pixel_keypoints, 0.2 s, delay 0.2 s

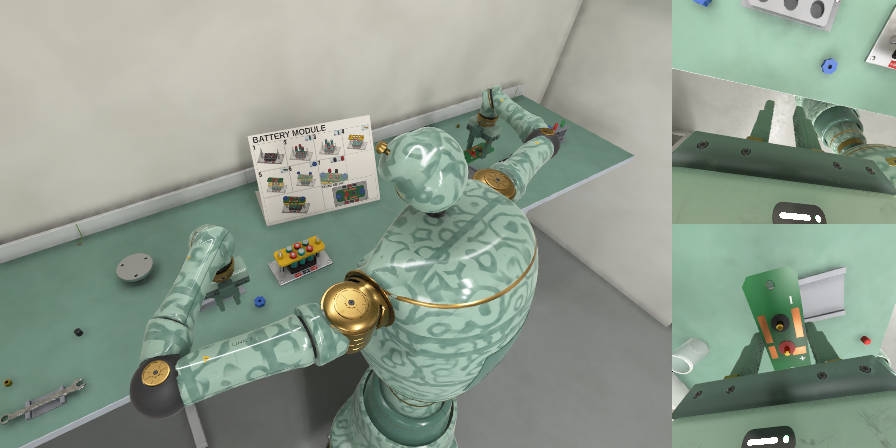R 522 -272 1481, -2 70 72, 57 59 -56, 58. L -258 189 961, -2 71 71, 87 -34 36, 28. Base. Camera 966, 2 -71 -71

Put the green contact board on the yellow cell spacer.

R629353457613390458628403460 L384569500402609500383621500 B500500500
